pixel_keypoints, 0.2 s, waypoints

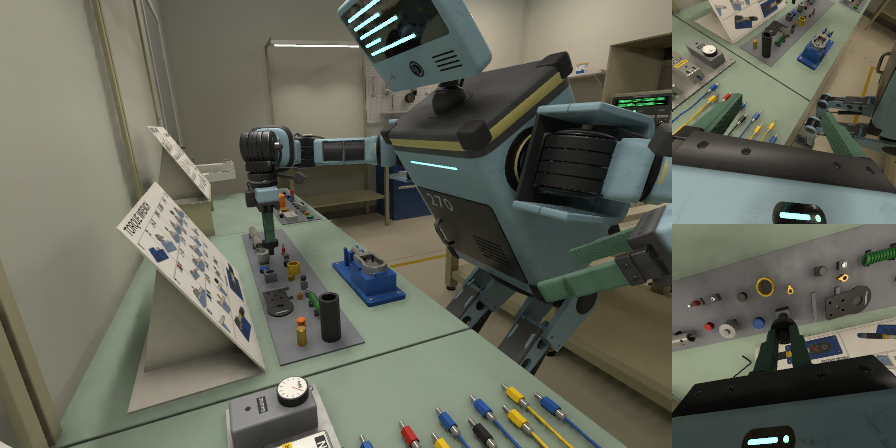R -159 27 819, 5 96 29, 33 25 -91, 17. L 263 52 382, -53 41 74, 72 -23 65, 110. Base. Camera 368, -6 -96 -28

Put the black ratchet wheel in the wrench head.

R438434485442507476443511495 L867502499
